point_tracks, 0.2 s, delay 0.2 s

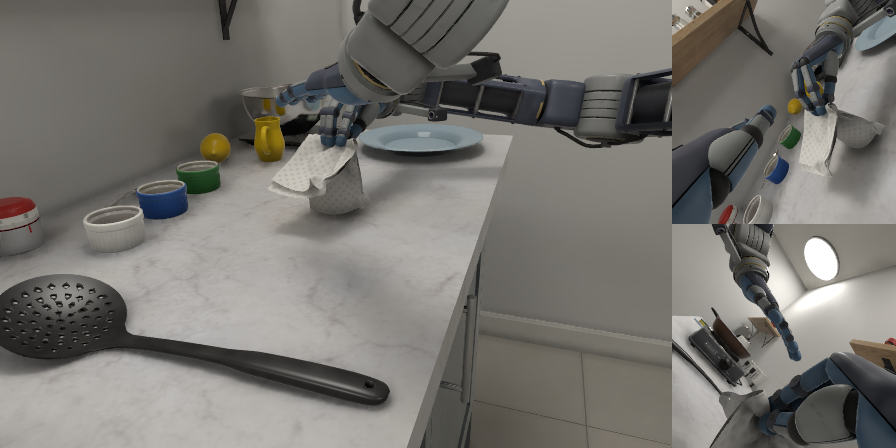R 7 -110 666, -39 87 -31, -40 -46 -79, 0, tips 12 34 105, 18 44 106, 3 42 105, -10 38 102. L 2 -78 531, -14 76 63, 50 60 -62, 25, tips 47 -87 62, 23 -121 81, 3 -129 86, -15 -122 82. Camera 1167, -4 -92 -38
0: (373.1, 69.3, 0.703)
1: (343.0, 144.1, 0.674)
2: (337.0, 135.1, 0.658)
3: (0.012, 0.034, 0.105)
4: (0.018, 0.044, 0.106)
5: (0.003, 0.042, 0.105)
6: (-0.010, 0.038, 0.102)
10: (355.0, 35.5, 0.455)
11: (347.4, 160.5, 0.517)
12: (326.0, 138.5, 0.545)
13: (0.047, -0.087, 0.062)
14: (0.023, -0.121, 0.081)
15: (0.003, -0.129, 0.086)
16: (-0.015, -0.122, 0.082)

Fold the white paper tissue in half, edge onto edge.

0: (380.0, 71.3, 0.719)
1: (351.0, 144.5, 0.690)
2: (345.3, 135.6, 0.674)
3: (0.013, 0.045, 0.102)
4: (0.017, 0.038, 0.104)
5: (0.003, 0.040, 0.104)
6: (-0.010, 0.039, 0.102)
10: (357.6, 38.7, 0.460)
11: (350.0, 162.2, 0.522)
12: (328.8, 140.2, 0.550)
13: (0.046, -0.087, 0.062)
16: (-0.014, -0.122, 0.082)
